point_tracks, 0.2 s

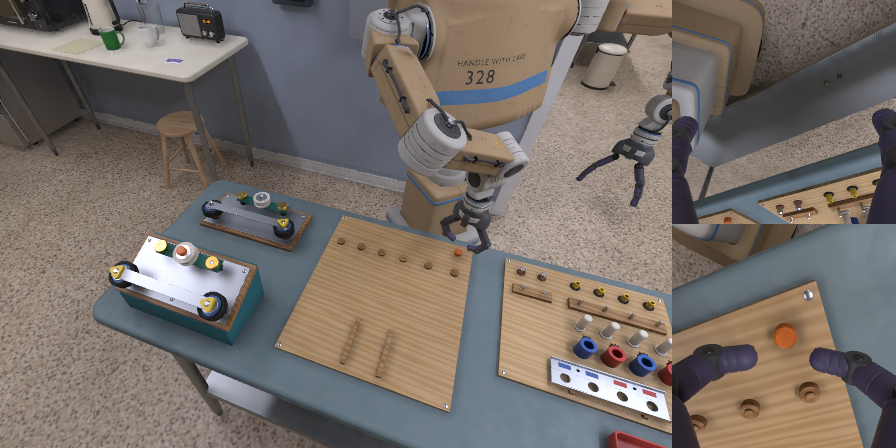R 333 57 972, 0 70 71, 73 49 -48, 34, tips 0 -26 130, 0 25 131. L 781 -101 1047, -20 80 57, 66 54 -52, 126, tips 0 75 146, 0 -74 147. Base. Camera 1653, 0 -70 -71
0: (471.6, 211.9, 0.886)
1: (450.7, 239.1, 0.985)
2: (468.8, 249.6, 0.958)
3: (0.000, -0.026, 0.130)
4: (0.000, 0.025, 0.131)
10: (633.6, 149.8, 0.978)
11: (633.6, 200.6, 1.008)
12: (580.2, 176.0, 1.085)
13: (0.000, 0.075, 0.146)
14: (0.000, -0.074, 0.147)
base: (0.000, 0.000, 0.000)

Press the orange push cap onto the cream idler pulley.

0: (471.2, 212.4, 0.887)
1: (450.3, 239.5, 0.986)
2: (468.5, 250.1, 0.959)
10: (633.5, 149.8, 0.978)
11: (633.6, 200.6, 1.008)
12: (580.1, 176.0, 1.085)
